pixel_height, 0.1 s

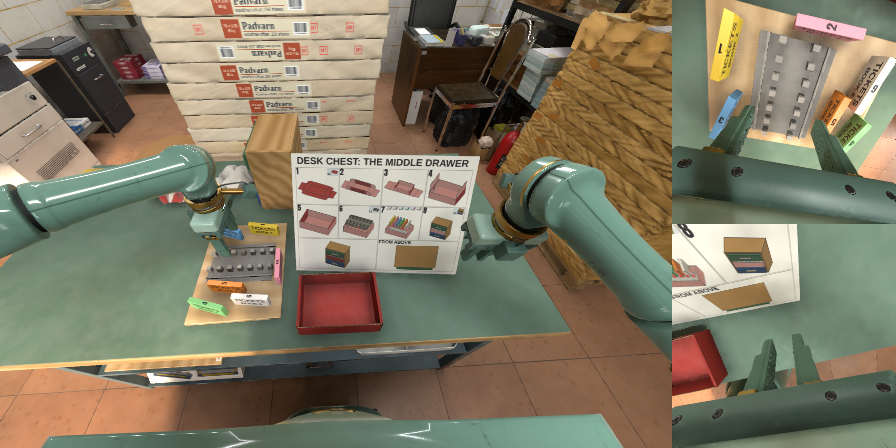R 279 423 273, -2 98 17, 100 1 1, 20. L -257 478 353, 1 100 -1, 6 -1 -100, 68. Base. Head -2 50. Camera 589, 0 77 64, 100 0 0

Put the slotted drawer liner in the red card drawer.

R473253165 L229239105 B500500500
